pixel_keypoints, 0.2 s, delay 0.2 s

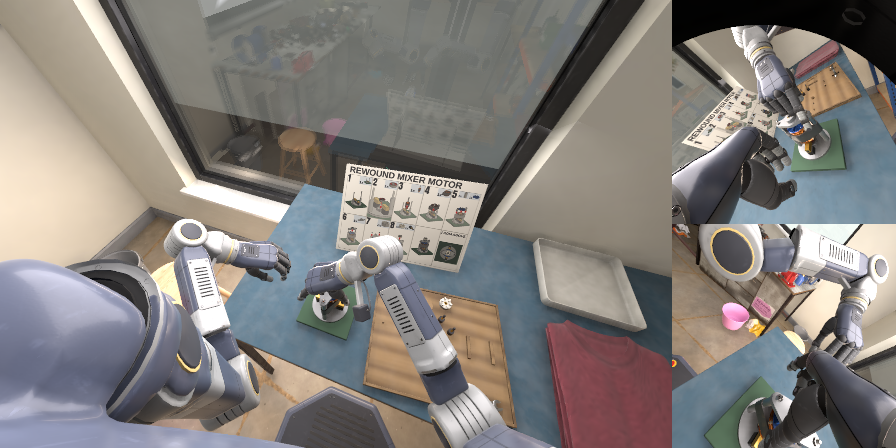R -32 190 637, 0 63 78, -100 -8 6, 72, tips 15 -12 123, 15 106 124, 6 44 74, -10 40 66, -21 39 59. L -160 140 674, 20 59 78, -97 23 7, 19, tips 15 -30 125, 21 -64 125, 4 -65 126, -12 -65 122, -28 -67 109. Base. Camera 764, 0 -63 -77

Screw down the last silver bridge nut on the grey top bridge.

R484577498499613500473609497t500516500i500479494m500500500r500499500l500500500 L419543500432580500446575500t500500500i500500500m500500501r500500500l500500500 B500500500
